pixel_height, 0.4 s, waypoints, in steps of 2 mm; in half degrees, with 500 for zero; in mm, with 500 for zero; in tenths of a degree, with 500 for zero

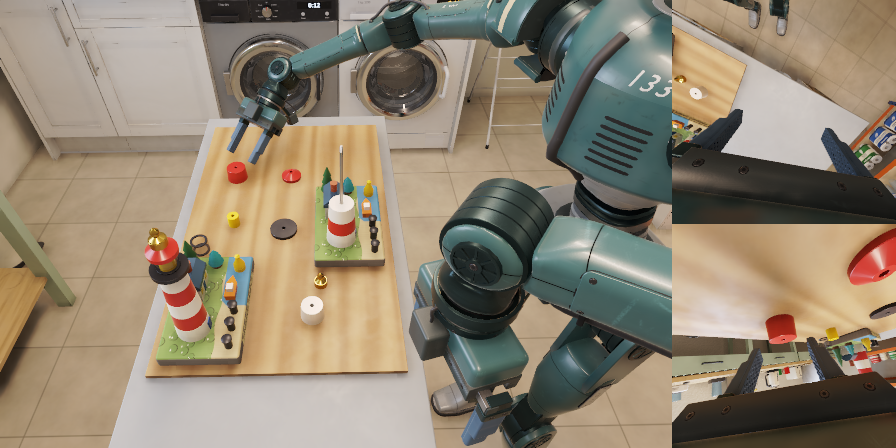R -227 676 887, -48 63 -61, 78 -1 -63, 62. L 108 446 218, 0 100 0, 27 0 -96, 110. Base. Camera 1595, -1 72 69, 100 1 0

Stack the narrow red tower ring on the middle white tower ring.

R236170440500500500500 L446373574 B500500500
